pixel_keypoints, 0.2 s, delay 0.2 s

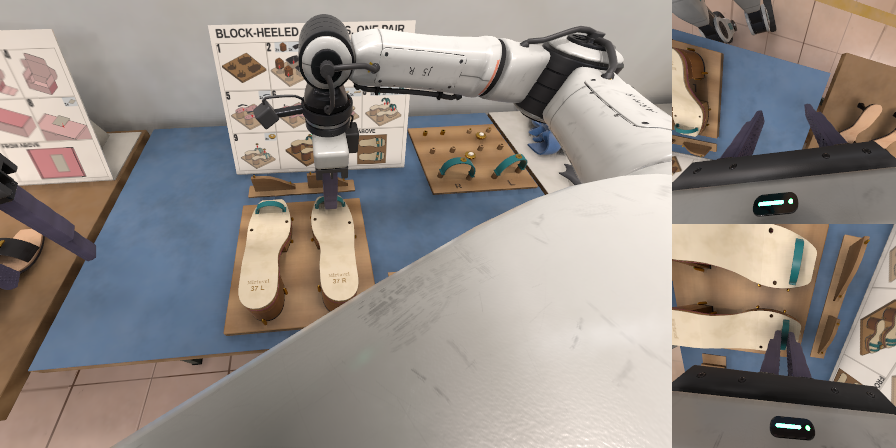R -11 -49 513, 0 58 82, -10 -81 57, 11. L -374 50 335, 0 58 82, -89 38 -27, 76. Head -31 55. Camera 461, 0 -58 -82

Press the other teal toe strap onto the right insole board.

R492392511494469515493459502 L116467500 E501500
